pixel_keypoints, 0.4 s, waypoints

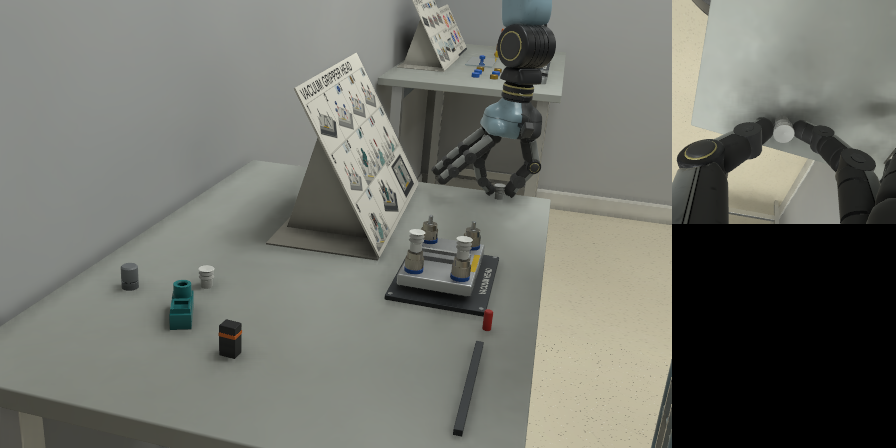R 332 -79 1547, -11 93 35, -99 -8 -8, 19, tips 0 -23 176, 30 124 157, 0 19 179, -30 125 157. Base. Camera 488, 5 -93 -35

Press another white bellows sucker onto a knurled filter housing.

R674342496667430496657428497t500526488i500492507m500462479r500492507 B500500500
